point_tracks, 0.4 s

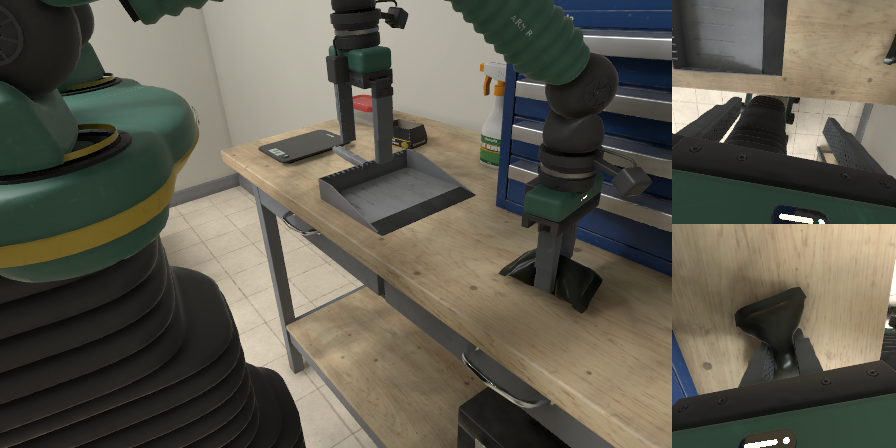R 301 73 632, 10 87 48, -76 38 -53, 26. L 45 -126 709, 10 87 48, 41 40 -82, 110. Base. Camera 1318, -10 -87 -48
0: (562.2, 198.3, 0.575)
1: (558.5, 268.4, 0.644)
2: (541.9, 282.7, 0.620)
10: (358.0, 62.8, 0.652)
11: (384.4, 154.0, 0.656)
12: (345.8, 132.6, 0.762)
base: (0.000, 0.000, 0.000)

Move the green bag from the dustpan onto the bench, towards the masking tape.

0: (562.1, 197.6, 0.574)
1: (557.8, 268.4, 0.642)
2: (542.2, 281.6, 0.620)
10: (358.4, 62.9, 0.652)
11: (384.7, 154.1, 0.656)
12: (346.1, 132.6, 0.762)
